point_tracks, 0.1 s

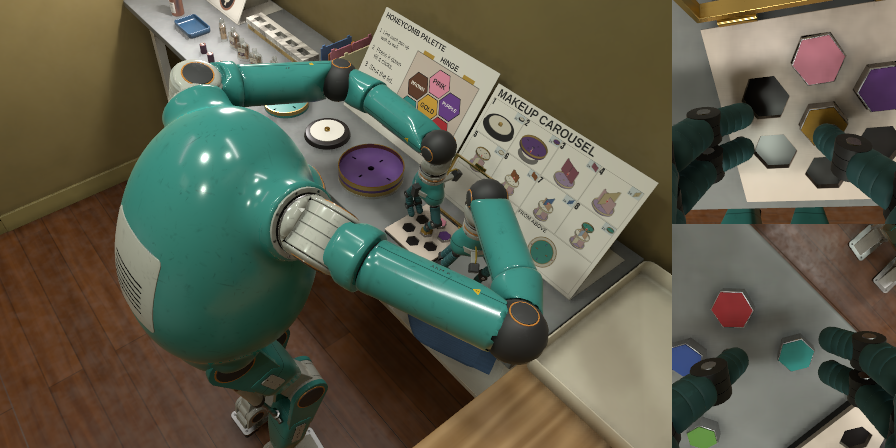R 270 112 1251, -2 68 73, -99 -11 7, 43, tips 0 -31 146, 12 29 147, -12 29 147. L 201 -14 1390, -3 61 79, 43 73 -54, 36, tips 0 27 145, 12 -26 147, -12 -26 146. Base. Camera 1850, -1 -68 -73
0: (473.9, 238.3, 1.163)
1: (477.6, 277.4, 1.249)
2: (447.9, 274.1, 1.253)
3: (0.000, -0.031, 0.146)
4: (0.012, 0.029, 0.147)
5: (-0.012, 0.029, 0.147)
10: (428.8, 183.4, 1.295)
11: (426.8, 225.8, 1.375)
12: (414.7, 208.7, 1.405)
13: (0.000, 0.027, 0.145)
14: (0.012, -0.026, 0.147)
15: (-0.012, -0.026, 0.146)
base: (0.000, 0.000, 0.000)

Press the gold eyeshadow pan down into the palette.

0: (474.0, 238.3, 1.163)
1: (477.7, 277.4, 1.249)
2: (447.9, 274.0, 1.254)
10: (428.4, 185.1, 1.298)
11: (426.3, 227.3, 1.379)
12: (414.1, 209.9, 1.409)
13: (0.000, 0.027, 0.146)
